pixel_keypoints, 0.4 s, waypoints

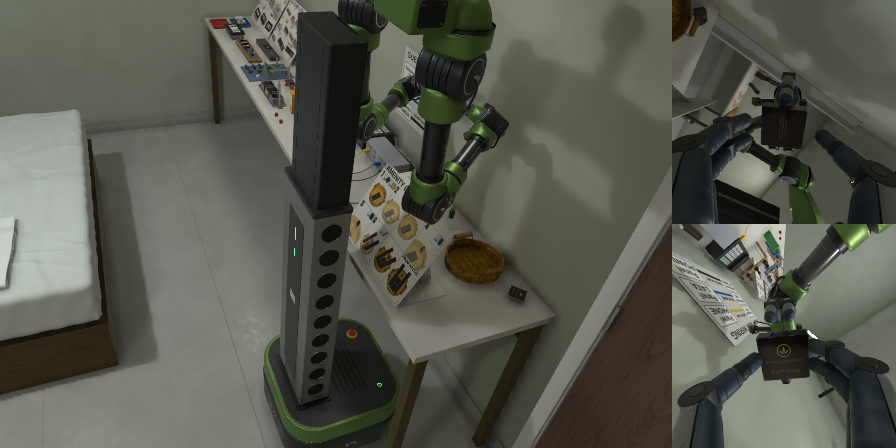R 410 -400 1735, -45 -54 71, -74 -21 -63, 48, tips 0 -32 145, 12 33 147, -12 33 147. L 393 -425 1765, 42 59 -69, 52 -78 -36, 69, tips 0 43 145, 12 -43 147, -12 -43 147. Base. Camera 1208, 8 -78 -62

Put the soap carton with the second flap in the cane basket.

R645341500626324497616315503t500510498i500491498m500491498 L589284515616286514600323516t500500500i500499500m500499500 B500500500
